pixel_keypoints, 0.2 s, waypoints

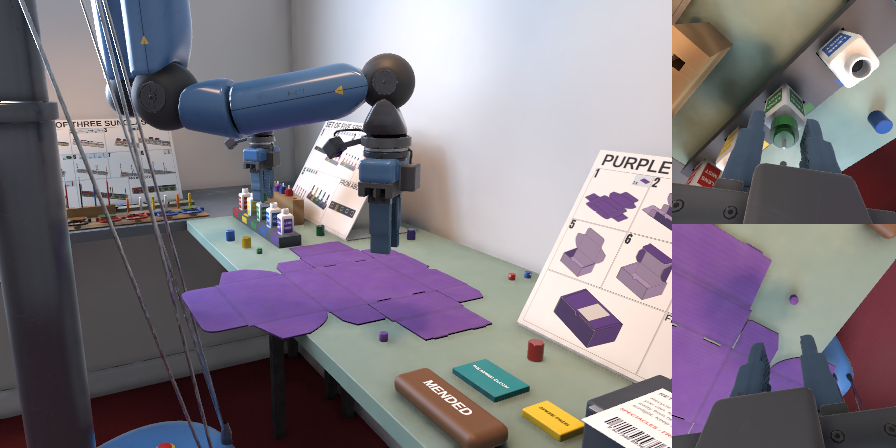R 71 25 807, 1 97 24, -39 23 -89, 30. L -188 -75 1445, 1 97 24, -48 22 -85, 34. Base. Camera 366, -1 -97 -24

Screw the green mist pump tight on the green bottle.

R549401500553518500542531500 L425386500426458498428452502 B500500500
